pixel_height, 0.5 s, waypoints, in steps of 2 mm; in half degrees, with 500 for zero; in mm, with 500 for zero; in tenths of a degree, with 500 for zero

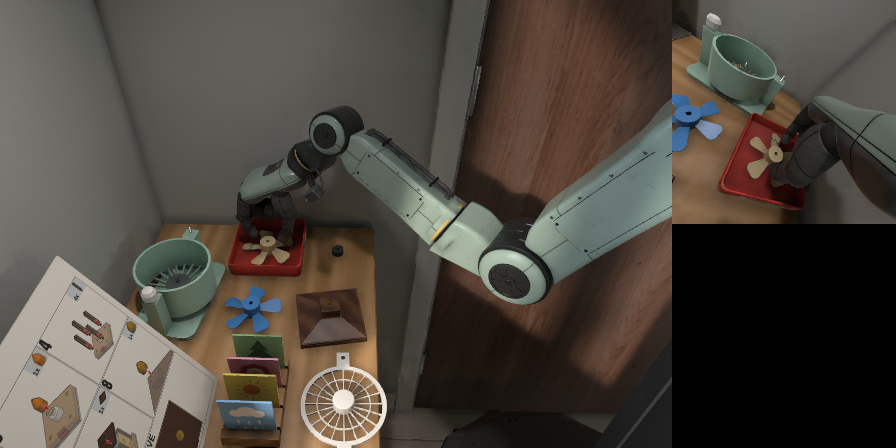R -132 627 707, -4 100 1, -97 -4 22, 23, tips 19 27 149, 20 85 150, 8 52 89, -13 49 79. Base. Camera 1426, 0 65 76, 100 0 0

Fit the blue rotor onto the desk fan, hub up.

R264228415500507500499t500500500i500500500m500500500r500500500 B500500500
